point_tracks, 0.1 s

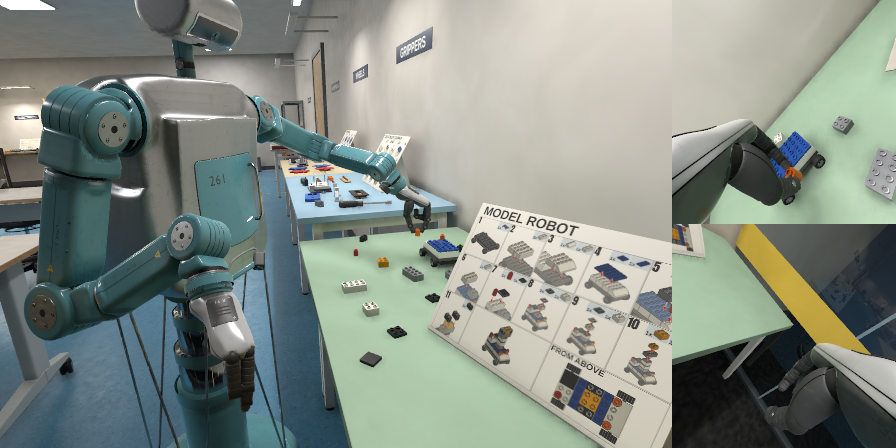R -130 231 525, 5 96 26, 44 22 -87, 15, tips 15 26 124, 15 68 125, 7 44 74. L 252 15 1182, 6 96 27, -100 6 0, 4, tips 16 -33 124, 16 -59 125, 7 -45 63. Base. Camera 458, -4 -96 -27
0: (229.9, 312.1, 0.494)
1: (237.4, 383.8, 0.540)
2: (243.2, 398.9, 0.510)
3: (0.015, 0.026, 0.124)
4: (0.015, 0.068, 0.125)
5: (0.007, 0.044, 0.074)
10: (416.7, 189.6, 1.149)
11: (412.9, 228.1, 1.182)
12: (420.6, 227.6, 1.182)
13: (0.016, -0.033, 0.124)
14: (0.016, -0.059, 0.125)
15: (0.007, -0.045, 0.063)
base: (0.000, 0.000, 0.000)

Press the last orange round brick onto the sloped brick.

0: (230.1, 312.1, 0.494)
1: (237.5, 383.9, 0.540)
2: (243.2, 398.8, 0.510)
10: (423.8, 189.0, 1.189)
11: (420.9, 226.3, 1.221)
12: (427.0, 225.8, 1.223)
13: (0.018, -0.045, 0.120)
14: (0.018, -0.047, 0.121)
